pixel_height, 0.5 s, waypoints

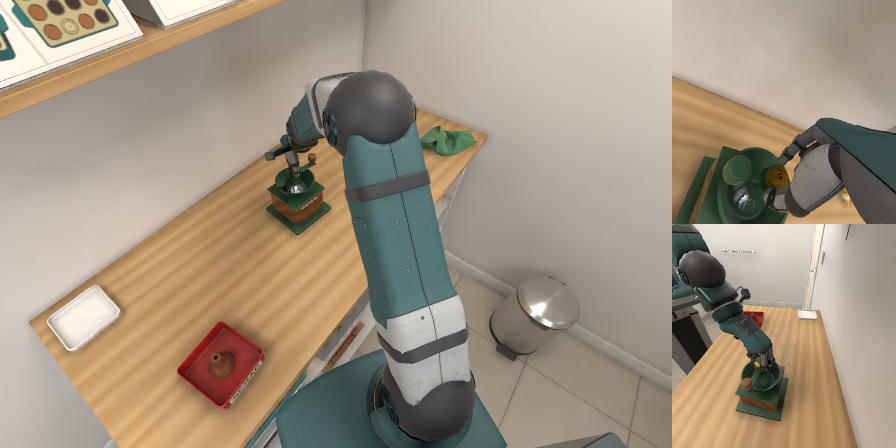R -119 623 696, 0 100 1, -35 -1 94, 18, tips 13 24 124, 18 69 125, 6 45 71. Camera 803, 0 78 62, 100 0 0

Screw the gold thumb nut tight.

R293167180500500500482t495520499i507481497m500500500
